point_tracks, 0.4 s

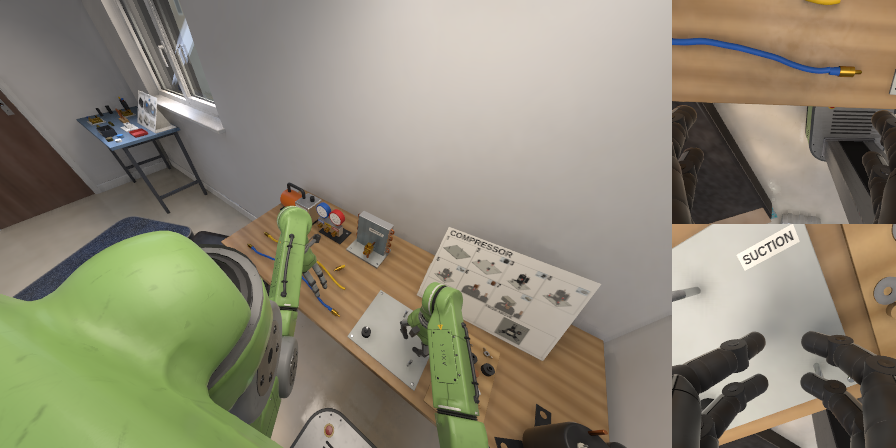R 250 366 708, -1 72 70, 46 62 -63, 26, tips 19 -21 147, 18 21 146, -18 21 147, -18 -21 146. L -107 177 745, 0 72 69, 79 42 -44, 126, tips 18 74 147, 18 -74 147, -18 -74 147, -18 74 147. Base. Camera 825, 0 -72 -69
0: (425.3, 323.2, 0.625)
1: (409.3, 331.8, 0.723)
2: (419.3, 345.7, 0.694)
3: (0.019, -0.021, 0.147)
4: (0.018, 0.021, 0.146)
5: (-0.018, 0.021, 0.147)
6: (-0.018, -0.021, 0.146)
10: (298.9, 253.6, 0.662)
11: (319.7, 288.3, 0.713)
12: (287.6, 265.1, 0.777)
13: (0.018, 0.074, 0.147)
14: (0.018, -0.074, 0.147)
15: (-0.018, -0.074, 0.147)
16: (-0.018, 0.074, 0.147)
base: (0.000, 0.000, 0.000)

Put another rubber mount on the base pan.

0: (466.7, 333.3, 0.614)
1: (447.8, 339.9, 0.714)
2: (454.2, 356.1, 0.681)
3: (0.019, -0.021, 0.146)
4: (0.018, 0.022, 0.146)
6: (-0.018, -0.022, 0.146)
10: (298.9, 253.6, 0.662)
11: (319.7, 288.4, 0.713)
12: (287.6, 265.1, 0.777)
